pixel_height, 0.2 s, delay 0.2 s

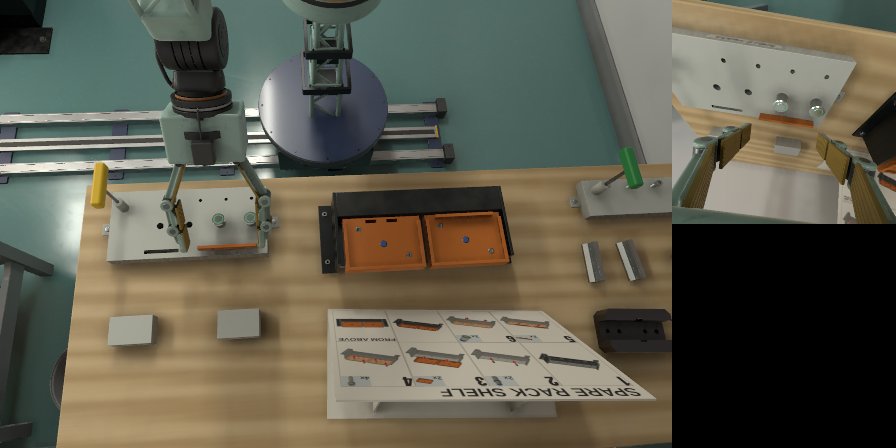R -158 792 239, 4 77 -64, 100 1 8, 125. Base. Camera 871, 6 94 32, 100 -6 0

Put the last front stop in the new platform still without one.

R223238074499501499500 B500500500
